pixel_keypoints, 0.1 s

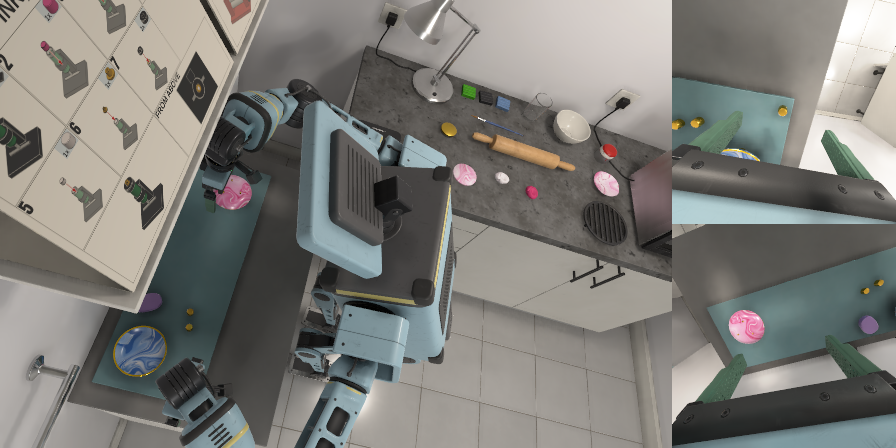R -282 -88 1107, -24 43 87, -25 84 -48, 110. L -342 390 1040, -24 43 87, -24 84 -48, 110. Camera 1250, 24 -43 -87

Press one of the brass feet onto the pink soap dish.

R386405500 L348743500339796500362710500
